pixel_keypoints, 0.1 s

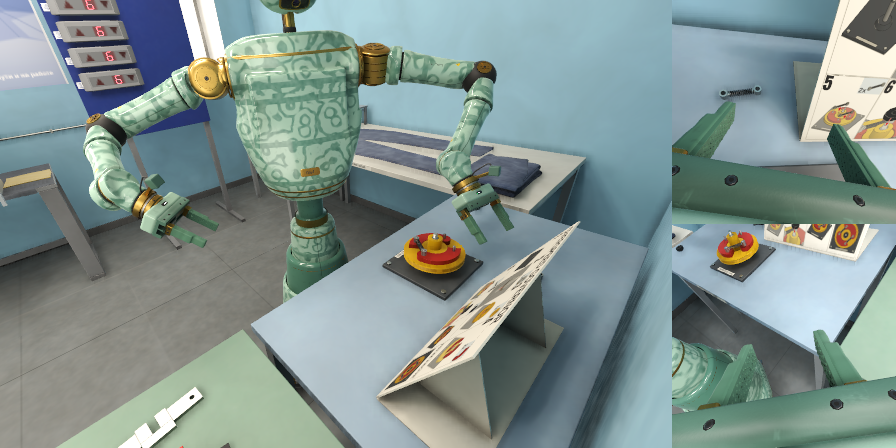R -302 22 724, 86 46 22, -5 51 -86, 60. L 407 21 794, 43 87 -23, -85 31 -42, 97. Base. Camera 590, -7 -86 -50

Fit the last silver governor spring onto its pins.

R320476500 L651467478668542478690512500 B500500500
